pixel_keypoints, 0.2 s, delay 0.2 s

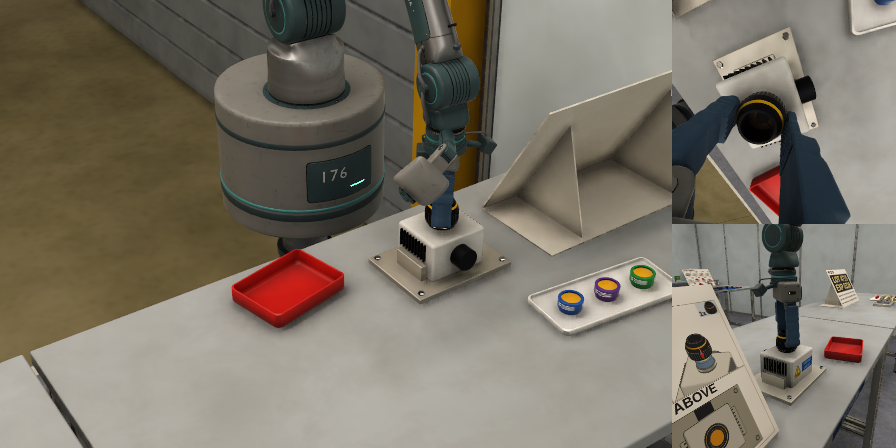R 176 -10 1802, 1 84 54, -6 54 -84, 54. Base. Camera 1082, -1 -84 -54

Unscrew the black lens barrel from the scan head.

R613391500604471497617500502 B500500500
